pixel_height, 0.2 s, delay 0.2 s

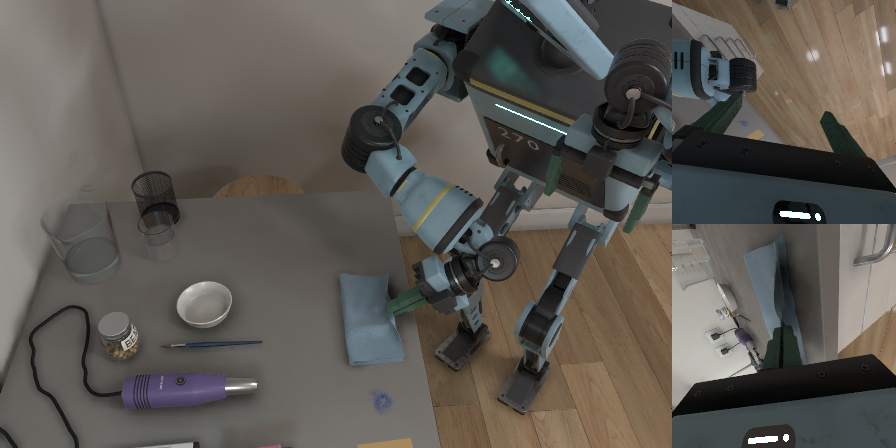R 104 891 705, -81 58 -5, 58 81 4, 2. L 364 598 662, 0 100 0, 75 0 -66, 110. Camera 917, 0 69 72, 100 0 0

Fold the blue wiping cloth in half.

R394306028500500500512
